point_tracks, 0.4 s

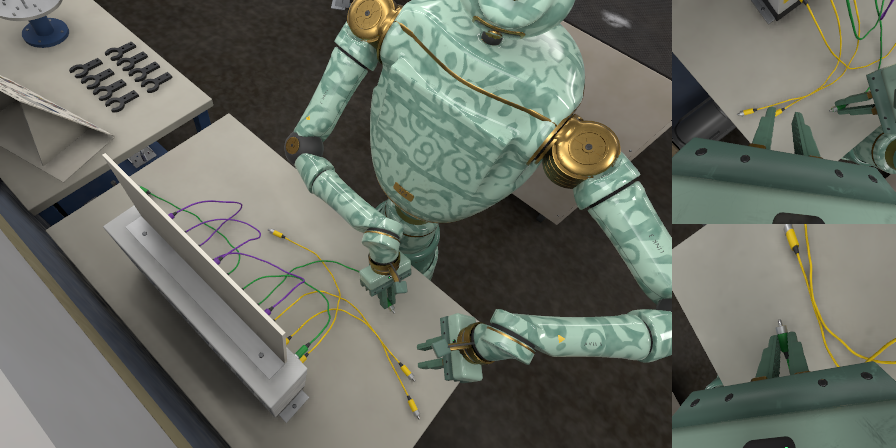R 124 184 984, 13 77 63, -86 41 -32, 12. L 176 262 811, -50 40 77, 5 -87 48, 24. Base. Camera 982, 9 -49 -87
0: (384.0, 264.4, 0.908)
1: (392.1, 296.6, 0.989)
2: (381.1, 302.9, 0.978)
10: (469.4, 344.7, 0.719)
11: (423.3, 343.7, 0.822)
12: (424.6, 366.7, 0.800)
base: (0.000, 0.000, 0.000)

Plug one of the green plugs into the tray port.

0: (374.5, 249.0, 0.912)
1: (378.2, 285.1, 0.988)
2: (370.6, 287.6, 0.983)
10: (468.6, 344.0, 0.720)
11: (422.7, 343.1, 0.823)
12: (424.0, 366.1, 0.801)
